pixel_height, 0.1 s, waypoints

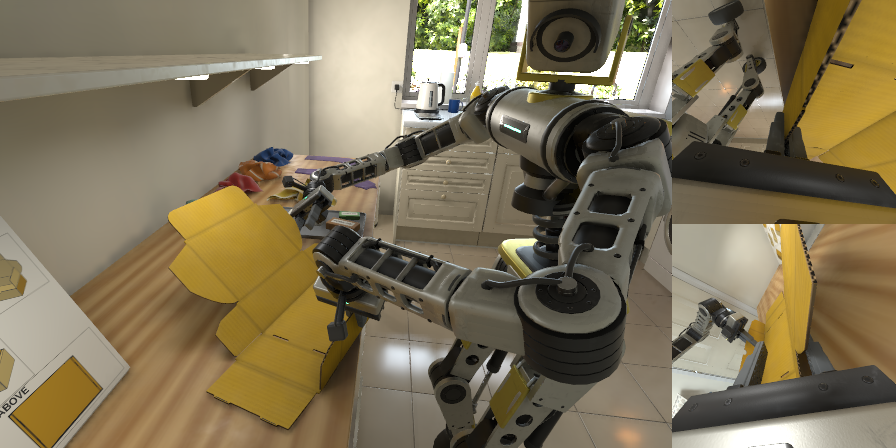R -73 397 869, -20 26 -95, -67 66 32, 49. L 51 445 594, 19 87 45, -90 -3 44, 3. Base. Camera 487, 1 40 92, 100 -2 0

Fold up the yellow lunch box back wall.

R291217117501499500505 L357318042500500498497 B500500500
